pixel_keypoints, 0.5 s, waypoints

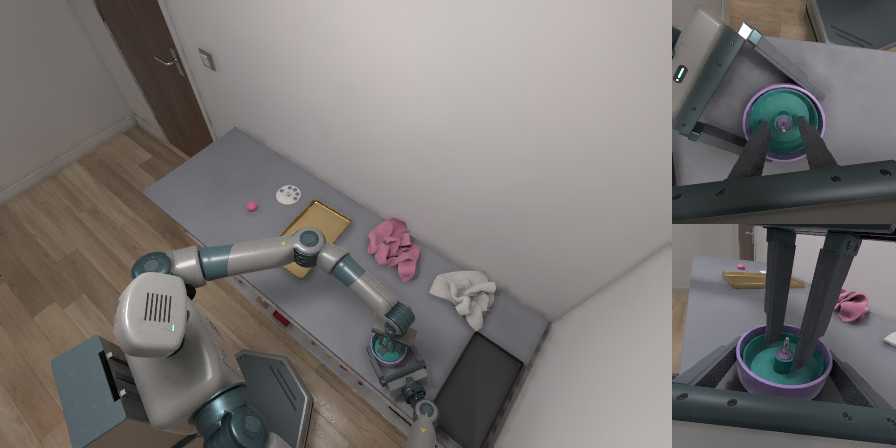R 176 413 1233, -33 -56 76, 94 -30 18, 123. L 180 407 1209, 2 56 83, -91 -33 24, 44. Base. Camera 1283, -1 -56 -83

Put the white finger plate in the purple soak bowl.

R566722499532686500567666499 L545623493 B500500500
